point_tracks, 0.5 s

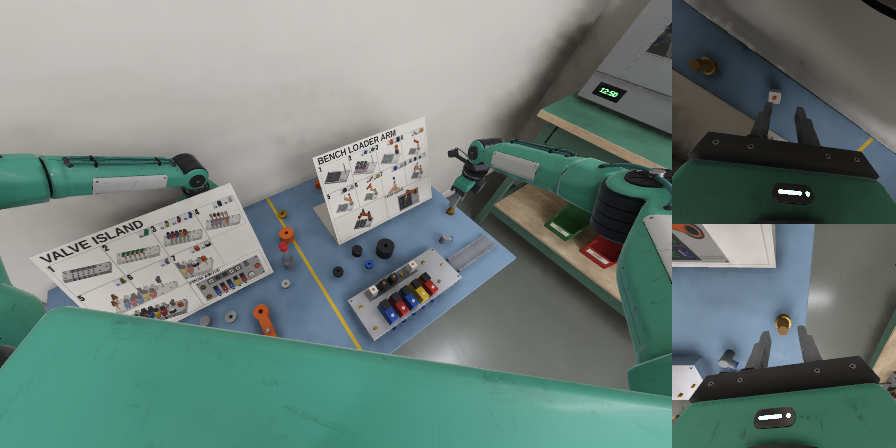R 425 -83 863, 0 59 81, 75 -53 39, 40. L -422 -28 809, -20 52 83, 56 -64 53, 34. Base. Camera 714, 0 -59 -81
0: (471.0, 173.7, 0.766)
1: (450.9, 203.7, 0.851)
2: (460.5, 195.2, 0.875)
10: (197.2, 191.8, 0.709)
11: (213.5, 209.6, 0.823)
12: (199.9, 219.7, 0.794)
base: (0.000, 0.000, 0.000)

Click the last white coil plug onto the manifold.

0: (470.2, 174.8, 0.769)
1: (450.3, 204.5, 0.854)
2: (459.9, 196.0, 0.877)
10: (188.3, 200.0, 0.713)
11: (206.1, 215.0, 0.829)
12: (193.4, 226.3, 0.801)
